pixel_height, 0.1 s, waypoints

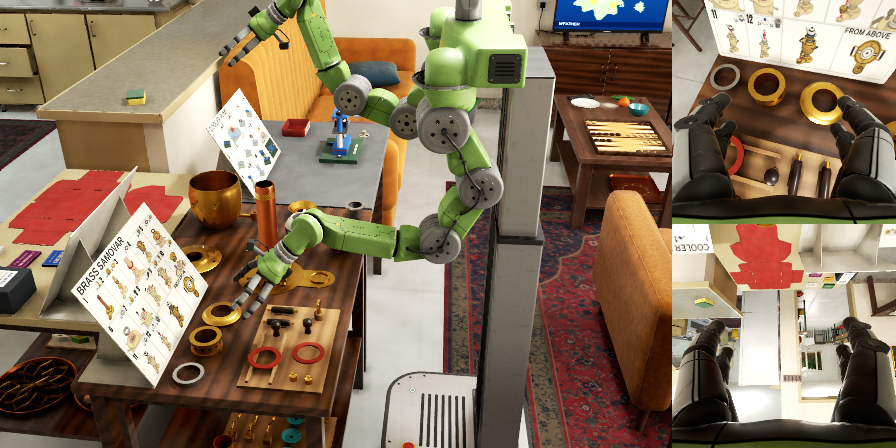R -295 516 1935, -77 62 11, -14 0 -99, 126, tips 18 -74 147, 18 74 147, -18 74 147, -18 -74 147. L -254 989 1411, -71 70 -10, -8 5 100, 119, tips 18 68 147, 18 -67 147, -18 -67 147, -18 67 147. Base. Camera 1111, -1 49 87, 100 2 0

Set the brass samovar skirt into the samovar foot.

R234050591500500499500t500500500m500500500r500500500 L233291090502498526501t500500500i500499500m500499500r500501500 B500500501
